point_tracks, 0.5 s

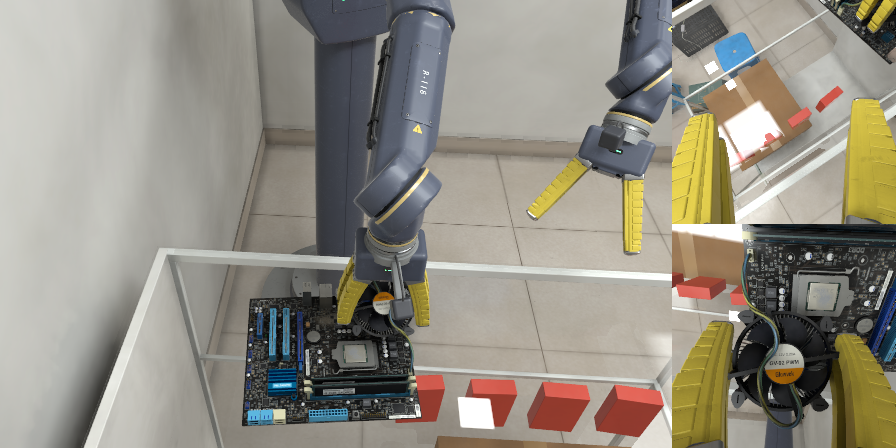R 68 130 865, -2 71 71, -100 -3 0, 89. L 352 18 855, -35 93 11, -85 -37 37, 110. Camera 747, 2 -72 -69
0: (388.2, 257.3, 0.781)
1: (418.7, 312.7, 0.865)
2: (344.1, 310.9, 0.865)
10: (611.5, 157.6, 0.842)
11: (534.0, 219.2, 0.879)
12: (624.4, 253.0, 0.831)

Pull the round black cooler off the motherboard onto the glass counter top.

0: (388.9, 256.6, 0.781)
1: (416.3, 310.9, 0.867)
2: (348.2, 309.6, 0.867)
10: (611.6, 157.6, 0.842)
11: (534.1, 219.1, 0.879)
12: (624.5, 253.0, 0.831)
